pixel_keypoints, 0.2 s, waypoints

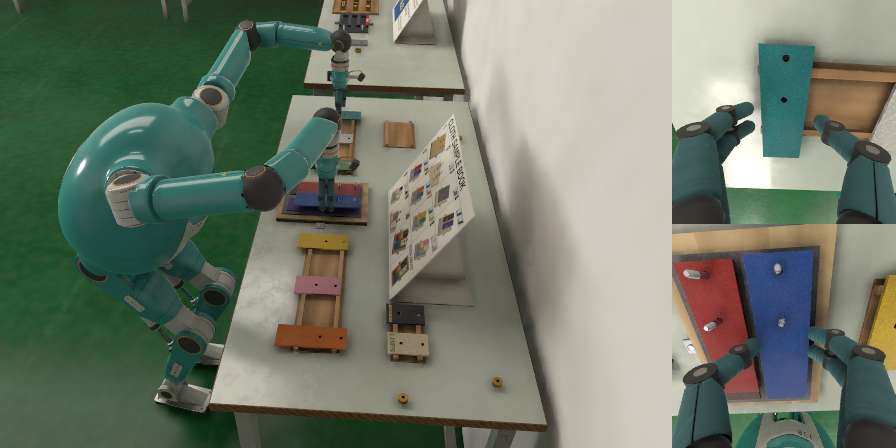R -22 -69 1518, 0 77 64, -7 64 -77, 51, tips 0 -35 145, 12 33 146, -12 33 146. L 12 -396 1919, -1 77 64, -7 64 -77, 66, tips 0 42 145, 12 -41 147, -12 -41 147. Base. Camera 1813, 1 -77 -64

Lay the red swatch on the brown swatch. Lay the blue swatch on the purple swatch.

R491406501492452497490471505t500512498i500490498m500492499 L504278500502337498503317502t500500501i500500500m500500500
